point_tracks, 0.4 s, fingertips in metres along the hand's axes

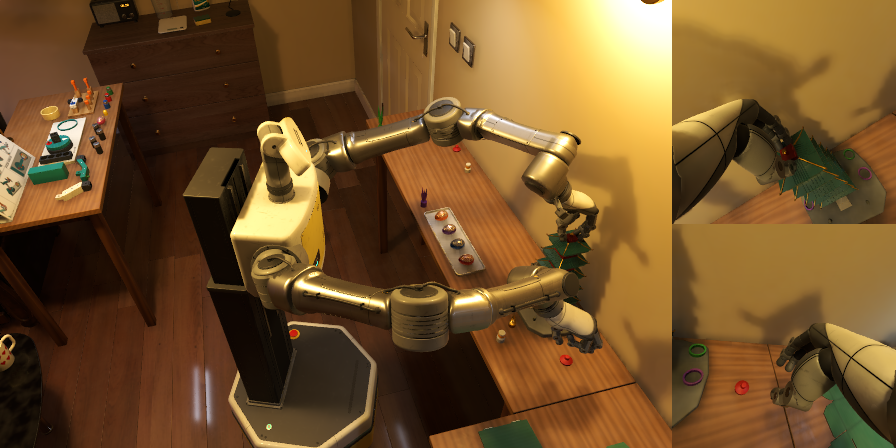R 559 280 1232, 17 71 69, 90 17 -40, 35, tips 14 25 134, 26 76 135, 7 76 135, -11 44 71. L 588 28 1294, 8 72 69, -97 20 -10, 22, tips 15 -30 134, 26 -68 135, 7 -69 135, -11 -46 60. Base. Camera 1995, -8 -73 -68
0: (578.3, 311.4, 1.150)
1: (558.5, 338.2, 1.243)
2: (583.5, 344.1, 1.221)
3 thumb: (0.014, 0.025, 0.134)
4 index: (0.026, 0.076, 0.135)
5 middle: (0.007, 0.076, 0.135)
6 ring: (-0.011, 0.044, 0.071)
10: (582.7, 197.7, 1.212)
11: (563.0, 235.8, 1.292)
12: (578.7, 232.4, 1.297)
13 thumb: (0.015, -0.030, 0.134)
14 index: (0.026, -0.068, 0.135)
15 middle: (0.007, -0.069, 0.135)
16 ring: (-0.011, -0.046, 0.060)
base: (0.000, 0.000, 0.000)

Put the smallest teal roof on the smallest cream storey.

0: (578.3, 311.3, 1.150)
1: (560.4, 338.7, 1.241)
2: (581.3, 343.6, 1.223)
3 thumb: (0.015, 0.028, 0.134)
4 index: (0.026, 0.072, 0.135)
5 middle: (0.007, 0.072, 0.135)
6 ring: (-0.011, 0.044, 0.072)
10: (582.7, 197.7, 1.212)
11: (560.9, 236.3, 1.292)
12: (580.7, 231.9, 1.297)
13 thumb: (0.014, -0.024, 0.134)
14 index: (0.026, -0.075, 0.135)
15 middle: (0.007, -0.075, 0.135)
16 ring: (-0.011, -0.045, 0.063)
